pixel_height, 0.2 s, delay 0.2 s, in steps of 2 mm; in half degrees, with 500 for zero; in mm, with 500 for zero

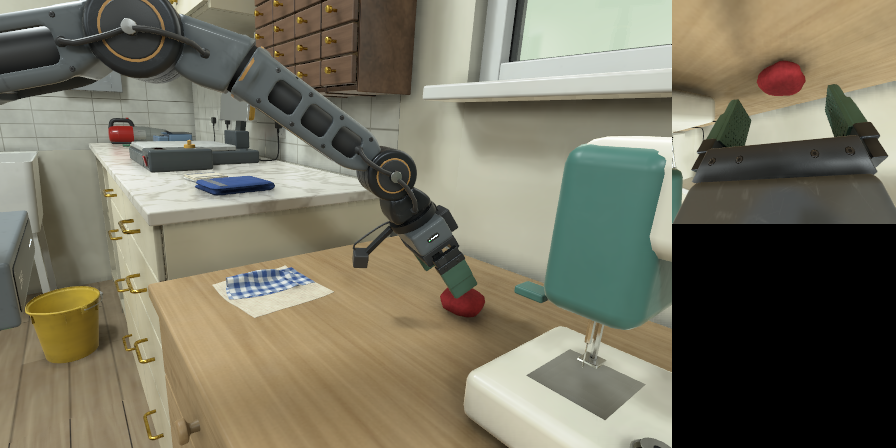R 176 227 571, 56 82 11, -19 0 98, 94. Camera 1080, 1 26 97, 100 -2 0

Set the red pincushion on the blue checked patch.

R459289410500500499500
